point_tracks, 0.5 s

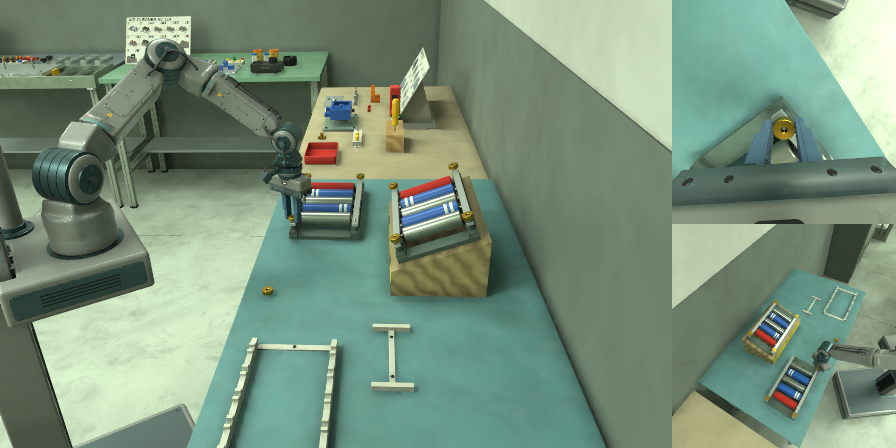R -118 -23 1628, 3 89 46, -79 -26 55, 25. Base. Camera 1637, -3 -89 -46
0: (289.0, 174.4, 1.572)
1: (298.2, 216.8, 1.615)
2: (285.9, 212.8, 1.640)
base: (0.000, 0.000, 0.000)

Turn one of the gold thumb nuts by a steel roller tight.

0: (289.1, 174.8, 1.573)
1: (294.1, 216.4, 1.621)
2: (289.8, 214.0, 1.635)
